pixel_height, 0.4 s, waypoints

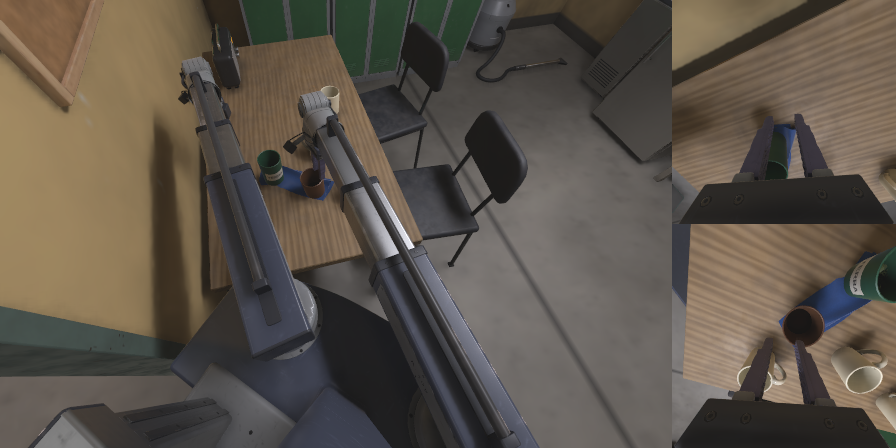R -53 682 564, 0 100 0, -49 0 87, 32. L -364 682 700, 0 100 0, 5 0 100, 30. Camera 834, 0 88 48, 100 0 0

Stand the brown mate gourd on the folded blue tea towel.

R335182152500500500540 L227139151499501501540
